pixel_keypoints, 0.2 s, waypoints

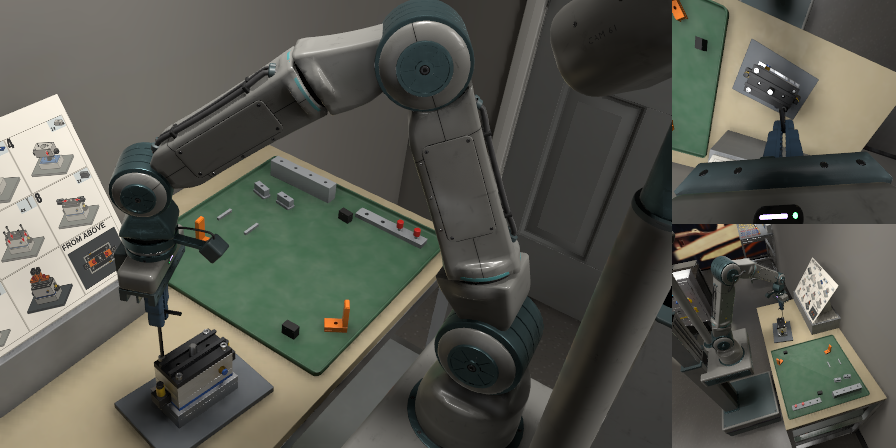R -242 123 979, -8 78 62, -17 60 -78, 4. Base. Camera 922, 8 -78 -62

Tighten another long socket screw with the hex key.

R316533500325625498320640502 B500500500
